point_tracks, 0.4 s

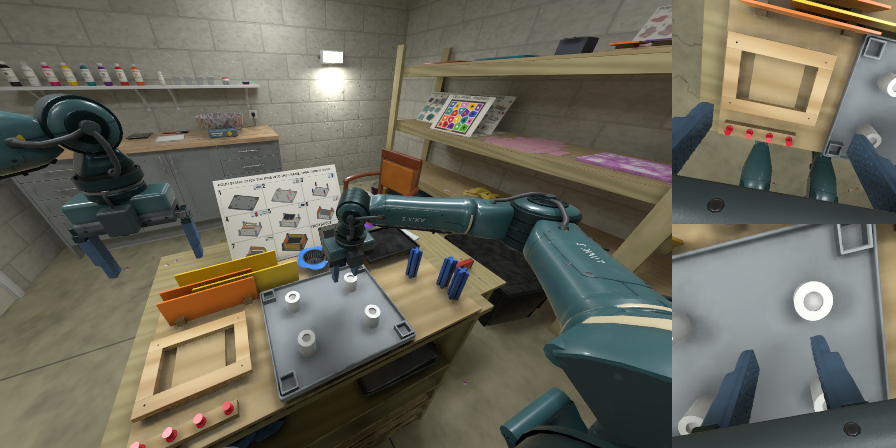R 23 126 569, -6 76 65, 91 -23 34, 44. L -299 58 375, 0 84 54, 92 -21 33, 110. Base. Head -23 33. Camera 535, 0 -84 -54
0: (348.4, 238.8, 0.491)
1: (332.4, 276.3, 0.558)
2: (354.9, 268.7, 0.580)
10: (118.8, 192.4, 0.310)
11: (199.8, 248.3, 0.396)
12: (107.8, 268.8, 0.354)
base: (0.000, 0.000, 0.000)
head: (-0.400, 0.573)

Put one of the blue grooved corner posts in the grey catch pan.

0: (389.8, 228.7, 0.507)
1: (370.7, 268.3, 0.569)
2: (391.2, 260.9, 0.592)
10: (118.9, 192.4, 0.310)
11: (199.9, 248.3, 0.396)
12: (107.8, 268.7, 0.354)
